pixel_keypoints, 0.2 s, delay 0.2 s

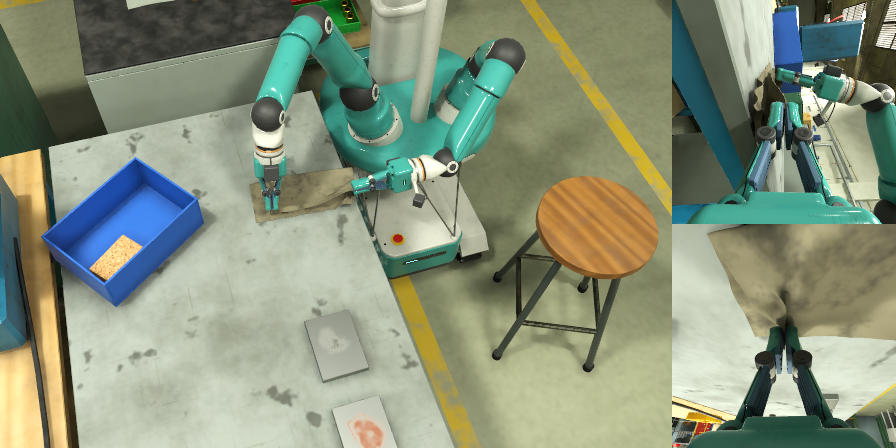R -152 -50 1632, -2 80 60, 99 -8 14, 2. L 53 -89 1656, -95 26 -19, -3 -66 -75, 2. Camera 2222, 1 -56 -83

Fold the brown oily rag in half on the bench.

R432404500428469500443467501 L567424500521440502521446498
